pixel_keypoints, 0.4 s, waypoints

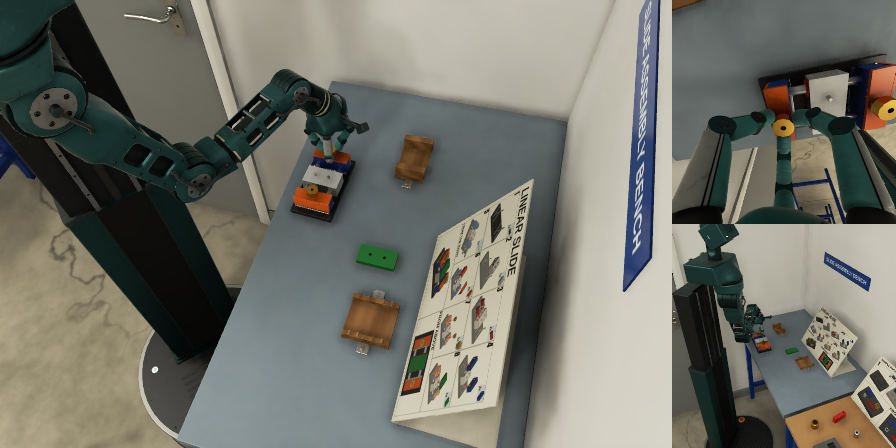R -13 -173 1366, 7 54 84, -87 45 -22, 26, tips 0 -21 152, 18 10 152, -19 11 152. Base. Camera 1128, -6 -54 -84

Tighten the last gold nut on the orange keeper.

R489335500499389495487388505t500507498i491494495m509496496 B500500500
